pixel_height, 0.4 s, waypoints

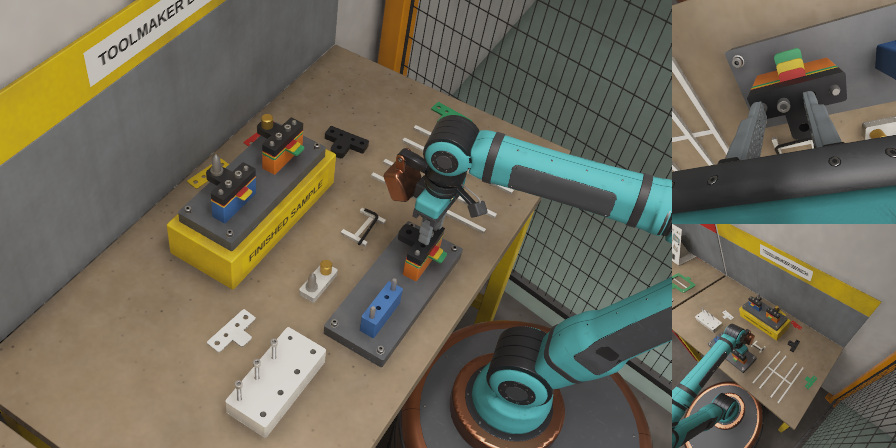R 261 1181 1017, -1 100 0, -56 -1 -83, 40. Camera 1292, 5 76 65, 100 -7 0

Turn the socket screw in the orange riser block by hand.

R430229110499445500500
